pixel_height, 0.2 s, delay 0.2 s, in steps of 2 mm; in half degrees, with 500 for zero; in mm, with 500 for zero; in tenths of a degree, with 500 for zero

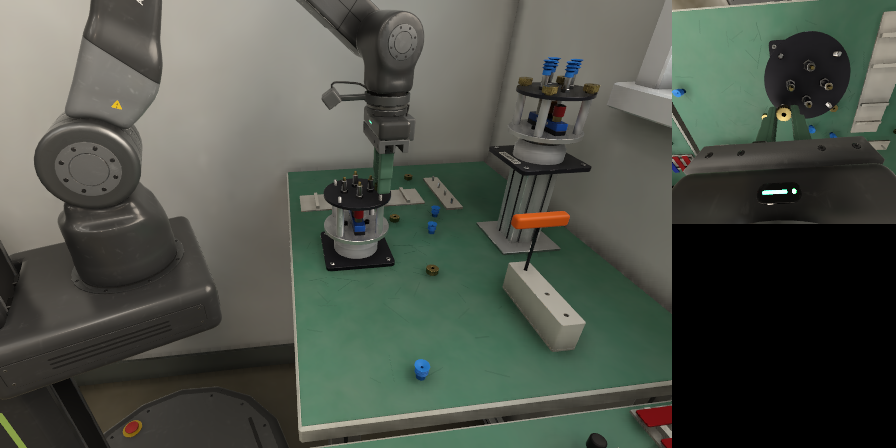R 77 280 612, -1 100 0, -16 0 99, 20. Base. Camera 1259, 0 51 86, 100 1 0

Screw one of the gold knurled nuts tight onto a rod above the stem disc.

R381183489500500500481
